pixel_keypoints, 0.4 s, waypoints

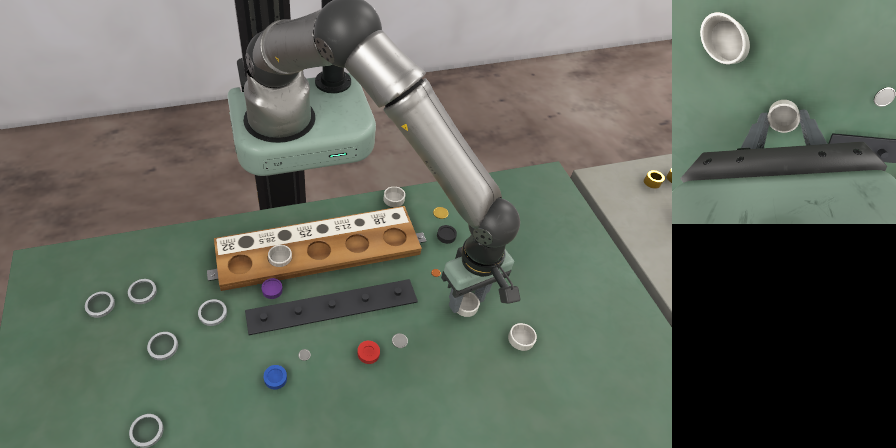R 243 140 1048, -1 64 77, -91 31 -26, 45. Base. Camera 919, 0 -64 -77

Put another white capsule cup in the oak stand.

R638516473638570474612585476
